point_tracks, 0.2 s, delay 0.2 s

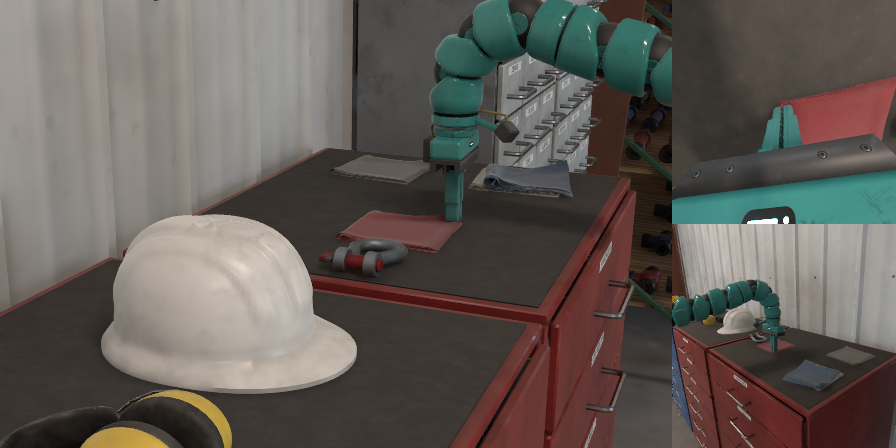R 178 -18 1568, 1 96 28, -36 27 -89, 2. Camera 458, 1 -96 -29
0: (454.3, 133.2, 1.534)
1: (454.5, 209.4, 1.578)
2: (450.7, 213.2, 1.558)

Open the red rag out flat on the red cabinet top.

0: (451.7, 124.9, 1.525)
1: (452.4, 201.6, 1.570)
2: (447.7, 205.5, 1.549)
